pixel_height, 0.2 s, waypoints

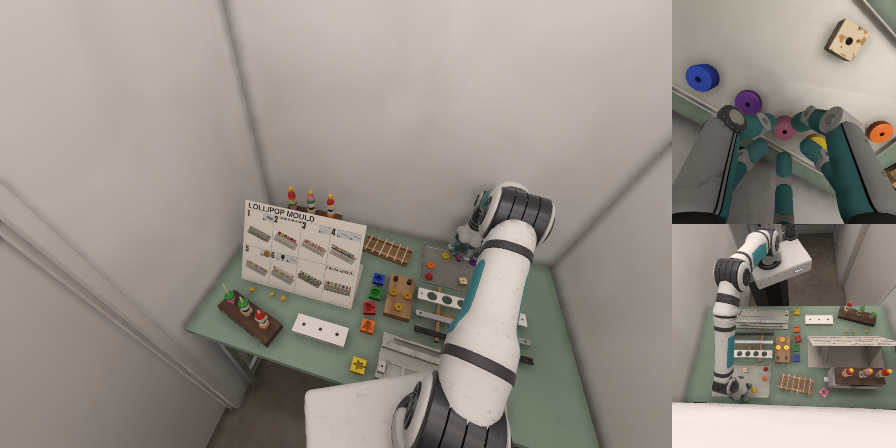R 483 831 650, -1 100 0, -82 0 57, 35, tips 0 -26 147, 24 -8 147, 15 21 147, -15 21 147, -24 -8 147. Base. Camera 878, 0 72 70, 100 0 0

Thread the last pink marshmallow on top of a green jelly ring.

R460256024501502500499t500501500i500501499m500499499r500500500l500500500 B500500500
